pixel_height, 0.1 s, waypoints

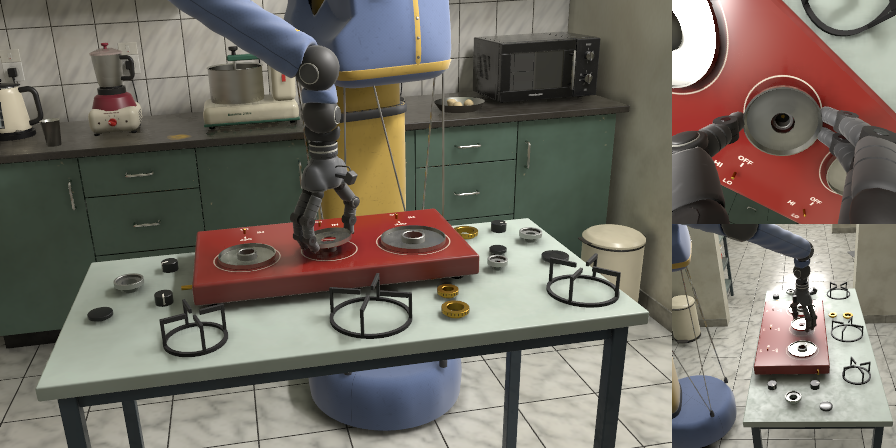R -41 534 1391, 1 100 1, -72 1 -69, 95, tips 0 -61 176, 15 55 178, -15 57 178. Base. Camera 632, -2 34 94, 100 5 0

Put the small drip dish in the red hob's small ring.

R328234096499501500485t500516500i500488500m500486500 B500500500
